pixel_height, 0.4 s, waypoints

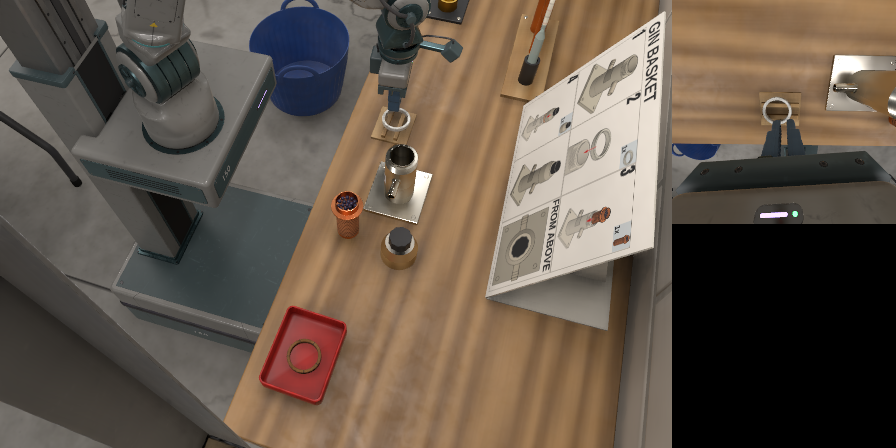R 74 807 713, 0 100 0, -22 0 -97, 8. Camera 889, -4 87 49, 100 4 0

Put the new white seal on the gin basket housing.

R395108047500499500501
